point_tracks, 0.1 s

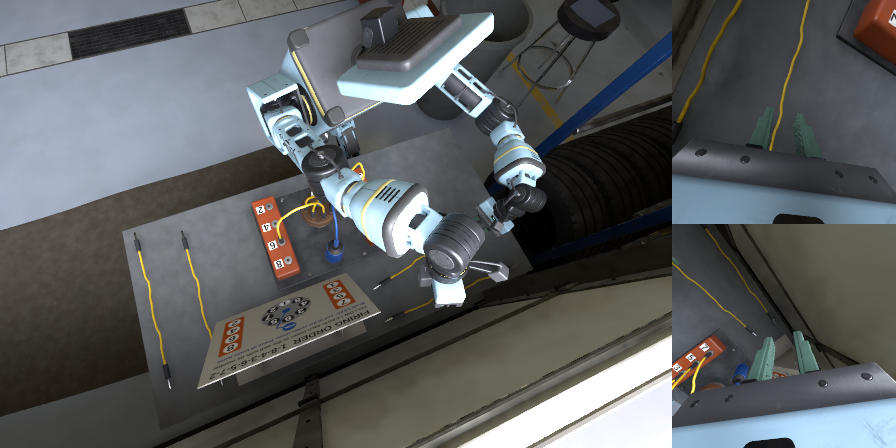R 212 144 659, 15 55 82, 0 83 -56, 28. L 441 22 1042, -45 46 77, -55 -82 17, 29. Base. Camera 1071, 6 -33 -94
0: (444.5, 266.9, 0.560)
1: (434.5, 281.6, 0.672)
2: (438.7, 303.3, 0.645)
10: (499.3, 212.2, 0.950)
11: (464.0, 223.7, 1.047)
12: (473.2, 235.8, 1.038)
base: (0.000, 0.000, 0.000)

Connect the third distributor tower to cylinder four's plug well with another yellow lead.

0: (453.4, 261.1, 0.604)
1: (438.2, 282.0, 0.711)
2: (444.2, 301.4, 0.680)
10: (499.5, 212.2, 0.945)
11: (465.8, 222.2, 1.049)
12: (474.9, 234.2, 1.041)
